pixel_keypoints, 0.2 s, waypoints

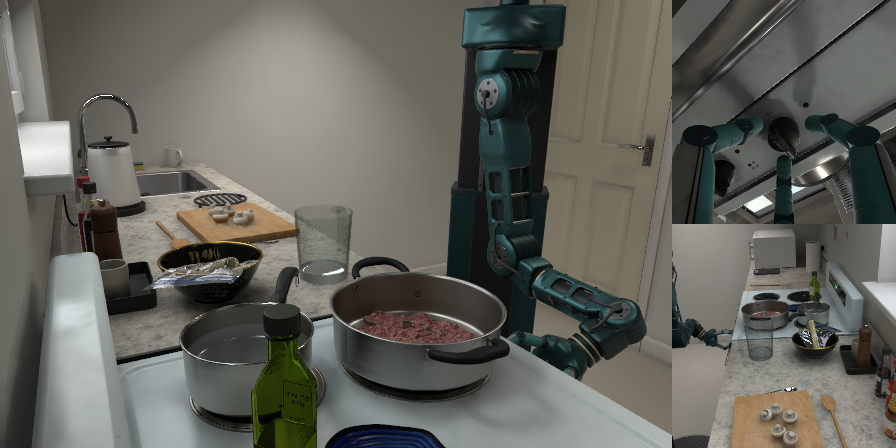R 293 257 855, -89 11 -44, 18 -80 -58, 54, tips 0 -35 152, 31 18 152, -30 17 152. Camera 1312, 0 -96 -26

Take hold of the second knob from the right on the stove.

R720704497662750499680706494t500500500i500500500m500500500
